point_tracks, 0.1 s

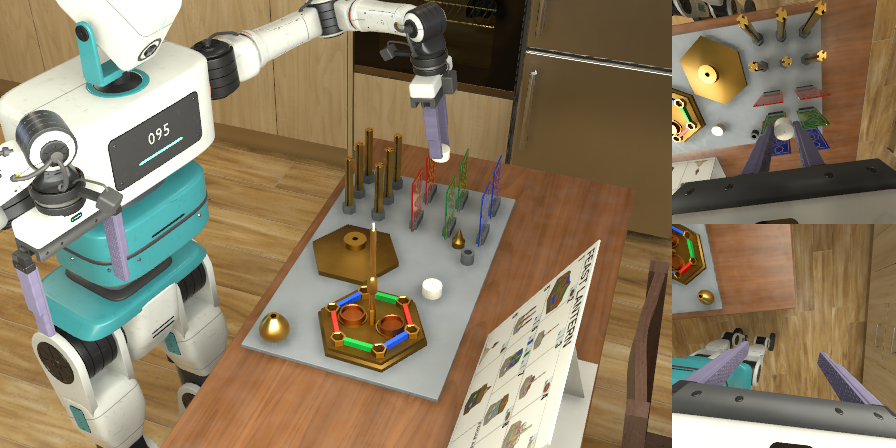R -353 103 1235, 1 79 61, -57 50 -65, 128. L 203 -152 1726, 16 82 56, 36 -57 73, 35. Base. Camera 1997, -1 -79 -61
0: (67.4, 229.1, 1.162)
1: (122.4, 268.4, 1.282)
2: (42.2, 327.1, 1.187)
10: (432.0, 90.5, 1.659)
11: (442.1, 138.4, 1.747)
12: (434.3, 152.8, 1.706)
base: (0.000, 0.000, 0.000)

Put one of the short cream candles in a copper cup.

0: (67.1, 229.3, 1.161)
1: (122.2, 268.5, 1.282)
2: (42.0, 327.2, 1.187)
10: (423.3, 98.8, 1.634)
11: (433.6, 147.5, 1.720)
12: (426.0, 161.3, 1.682)
